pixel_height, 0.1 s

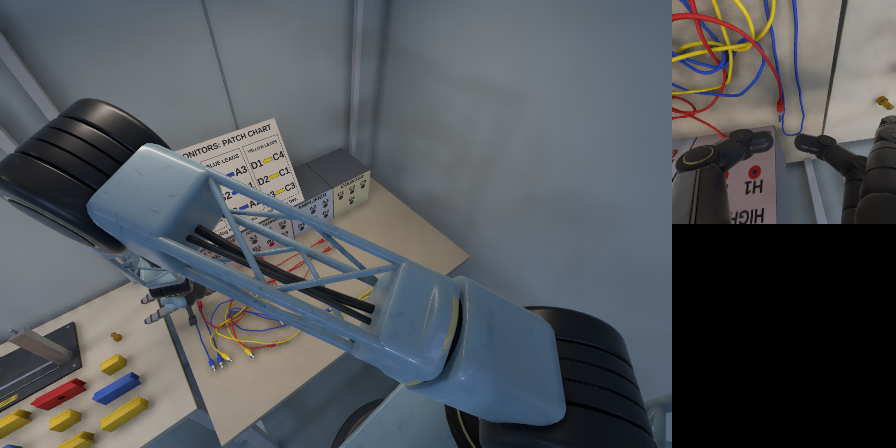R -453 859 462, -25 91 32, -90 -10 -43, 25, tips 0 -25 158, 30 123 159, 0 23 160, -30 122 160. Camera 952, 0 75 67, 100 0 0

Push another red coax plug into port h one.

R194299059513501511499t500500500i500502498m500500500r500504496
